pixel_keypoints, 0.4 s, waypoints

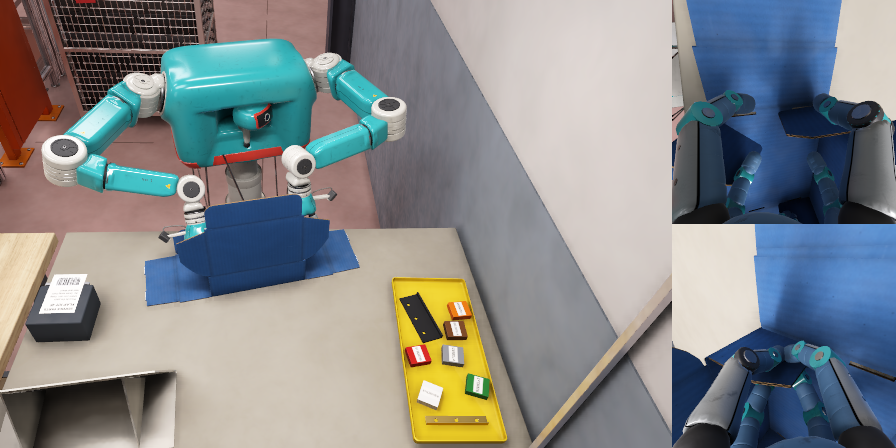R -331 118 1314, 15 97 20, 47 -25 85, 0, tips 0 -6 123, 7 0 122, 0 8 123, -7 0 122. L -93 30 1368, 0 87 50, 89 23 -39, 72, tips 0 43 124, 42 0 123, 0 -42 123, -42 0 123. Base. Camera 1061, 7 -71 -70

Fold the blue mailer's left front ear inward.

R363507506370574511374571506t500526480i467500470m500465467r534500470 L480437492490505489464494483t500492499i489500499m500511499r511500499 B500500500
